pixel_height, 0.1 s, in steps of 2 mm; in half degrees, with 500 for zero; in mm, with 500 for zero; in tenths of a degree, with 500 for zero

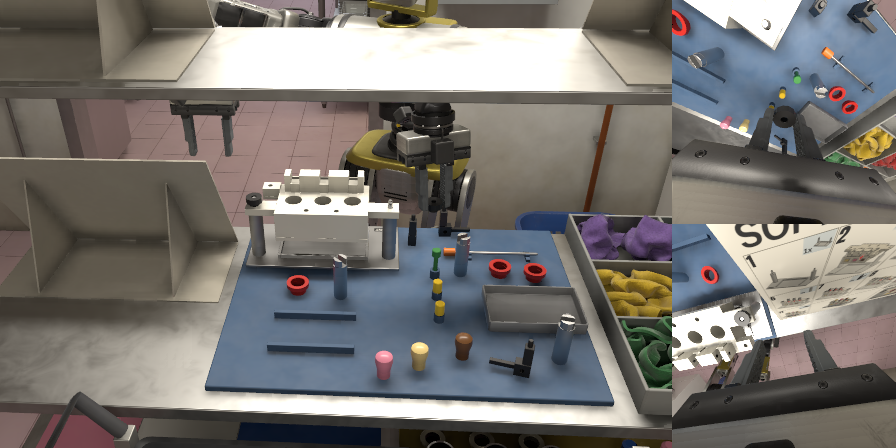R -234 525 1076, 0 100 0, -100 0 7, 54. L 157 568 952, 5 98 -18, 96 0 28, 29. Base. Camera 1637, -1 54 84, 100 2 0

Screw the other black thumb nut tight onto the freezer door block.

R210147556 L414190535500500500494 B500500500
